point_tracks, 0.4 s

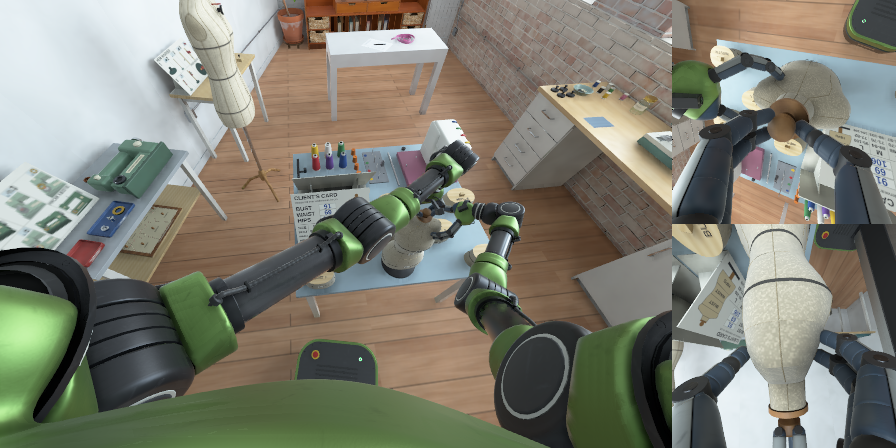R 364 5 869, -81 39 44, 12 84 -53, 71, tips 0 -46 145, 12 45 146, -12 40 147. L 309 -41 787, 29 46 84, -94 30 16, 21, tips 0 20 145, 12 -18 147, -12 -19 146. Base. Camera 1096, 0 -53 -85
0: (464.5, 211.2, 0.817)
1: (427.0, 214.3, 0.893)
2: (435.2, 234.7, 0.845)
3: (0.000, -0.046, 0.145)
4: (0.012, 0.045, 0.146)
5: (-0.012, 0.040, 0.147)
10: (426.7, 190.8, 0.687)
11: (419.0, 213.0, 0.791)
12: (431.1, 209.3, 0.784)
13: (0.000, 0.020, 0.145)
14: (0.012, -0.018, 0.147)
15: (-0.012, -0.019, 0.146)
base: (0.000, 0.000, 0.000)

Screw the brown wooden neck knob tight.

0: (464.2, 211.4, 0.818)
1: (427.4, 216.1, 0.890)
2: (434.2, 233.2, 0.850)
3: (0.000, -0.034, 0.145)
4: (0.012, 0.035, 0.146)
5: (-0.012, 0.031, 0.146)
10: (428.9, 181.6, 0.707)
11: (421.8, 208.8, 0.798)
12: (428.1, 212.4, 0.780)
13: (0.000, 0.010, 0.142)
14: (0.012, -0.010, 0.144)
15: (-0.012, -0.013, 0.144)
